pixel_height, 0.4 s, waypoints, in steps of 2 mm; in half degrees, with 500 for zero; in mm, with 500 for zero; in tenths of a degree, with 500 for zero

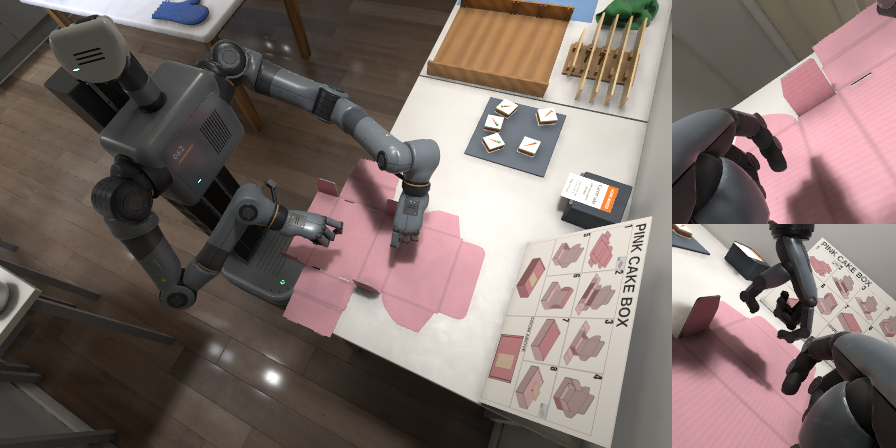R -173 867 395, 27 96 -6, 94 -27 -22, 29, tips 17 15 108, 27 78 108, 6 44 75, -13 40 67. L 31 887 403, 0 100 1, 27 -1 96, 29, tips 17 -15 108, 27 -77 109, 6 -44 75, -13 -40 67. Base. Camera 1768, -15 89 44, 99 17 0

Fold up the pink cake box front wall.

R325235451500500500501t500500500i500500500m500500500r500500501 L403231440500500500501t500500500i500500500m500500500r500500500 B452500504
